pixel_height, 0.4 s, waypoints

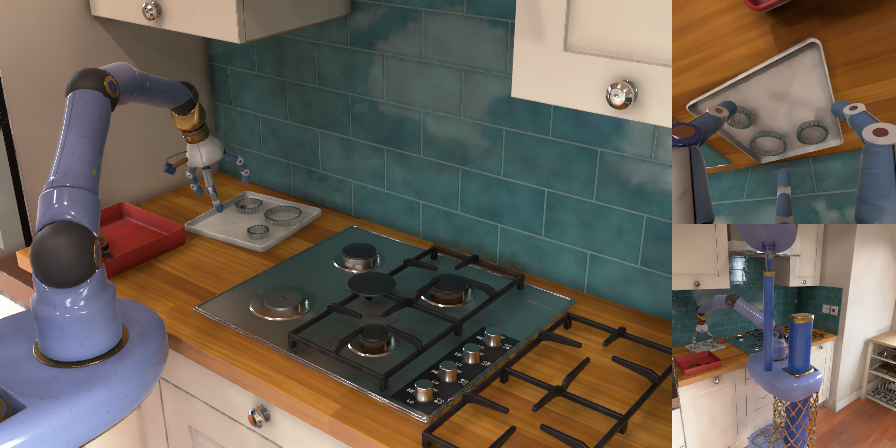R -294 791 1902, 24 96 15, -3 -15 99, 116, tips 0 -66 147, 57 33 147, -57 33 147. Base. Camera 882, -1 42 91, 100 3 0

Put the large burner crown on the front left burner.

R289182085509495484501t500500500i500500500m500500500 B500500500
